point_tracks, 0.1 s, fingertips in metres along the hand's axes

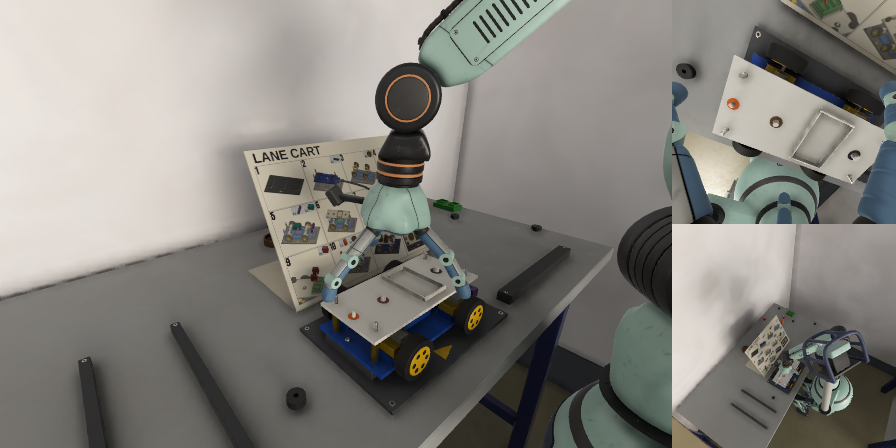R 76 81 488, -4 92 39, 81 -20 55, 142, tips 0 -105 130, 91 53 132, -91 53 132. Base. Camera 360, 0 -93 -37
0: (394.9, 201.3, 0.441)
1: (342.5, 295.8, 0.443)
2: (422.4, 263.4, 0.532)
3 thumb: (0.000, -0.105, 0.130)
4 index: (0.091, 0.053, 0.132)
5 middle: (-0.091, 0.053, 0.132)
base: (0.000, 0.000, 0.000)

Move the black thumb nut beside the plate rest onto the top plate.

0: (395.1, 197.7, 0.439)
1: (344.1, 294.0, 0.438)
2: (421.0, 259.8, 0.533)
3 thumb: (0.000, -0.104, 0.131)
4 index: (0.092, 0.053, 0.132)
5 middle: (-0.090, 0.052, 0.133)
